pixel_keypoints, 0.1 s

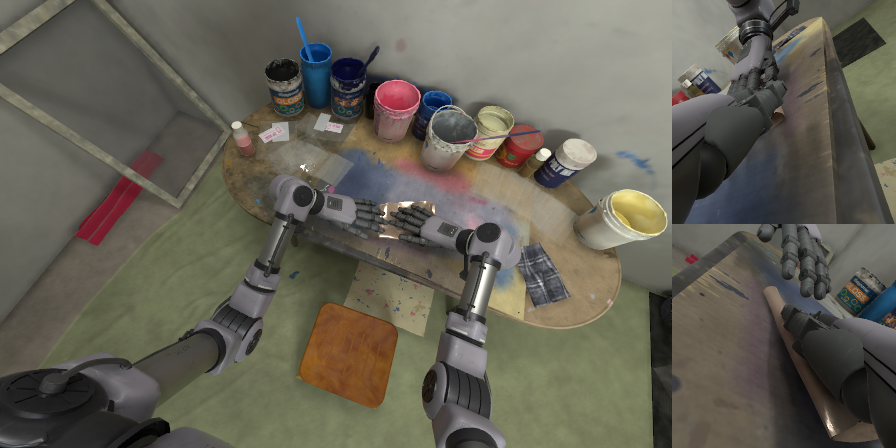R 234 51 782, -21 25 94, -78 -63 -1, 30, tips 56 104 74, 30 143 97, 5 154 101, -20 144 98, -44 122 85. L 36 16 766, 26 43 87, -96 3 27, 29, tips 56 -104 74, 30 -143 97, 5 -152 103, -20 -144 97, -44 -122 85. Base. Camera 1197, 0 -42 -91

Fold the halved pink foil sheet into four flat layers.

R601512510584534507575523509t500500500i500499501m500481517r500501500l500500500 L503491532503518529522518527t500501500i500500500m500500499r500500500l500500500 B500500500
